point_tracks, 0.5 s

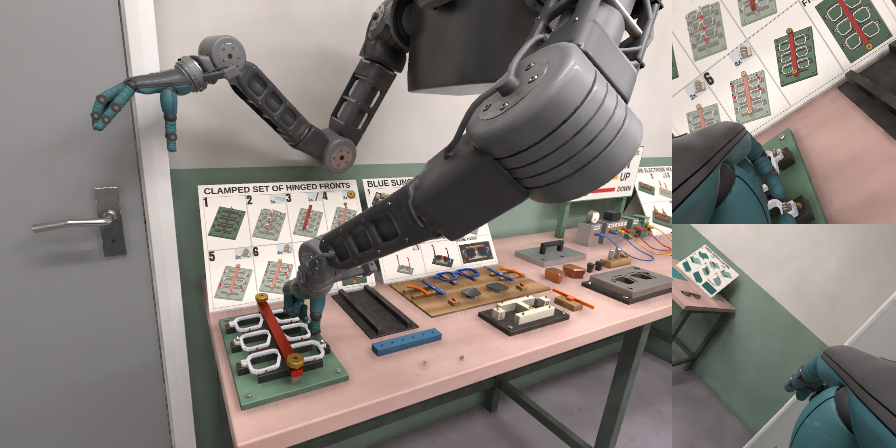R -352 -158 647, -33 94 11, -73 -18 -66, 96, tips 15 -12 123, 21 106 124, 4 106 125, -13 107 122. L -59 205 725, -6 95 30, 47 29 -83, 8, tips 17 -29 107, 18 -61 108, 7 -43 72, -10 -41 64. Base. Camera 422, 3 -96 -27
0: (155.4, 67.7, 0.634)
1: (170.5, 144.7, 0.685)
2: (99.1, 122.4, 0.609)
3: (0.015, -0.012, 0.123)
4: (0.021, 0.106, 0.124)
5: (0.004, 0.106, 0.125)
6: (-0.013, 0.107, 0.122)
10: (307.5, 270.7, 0.689)
11: (308.4, 329.5, 0.713)
12: (302.7, 322.3, 0.736)
13: (0.017, -0.029, 0.107)
14: (0.018, -0.061, 0.108)
15: (0.007, -0.043, 0.072)
16: (-0.010, -0.041, 0.064)
base: (0.000, 0.000, 0.000)

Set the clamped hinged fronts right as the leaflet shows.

10: (307.9, 266.7, 0.687)
11: (308.7, 325.8, 0.712)
12: (303.2, 318.7, 0.734)
13: (0.017, -0.031, 0.106)
14: (0.018, -0.064, 0.108)
15: (0.007, -0.043, 0.074)
16: (-0.010, -0.041, 0.066)
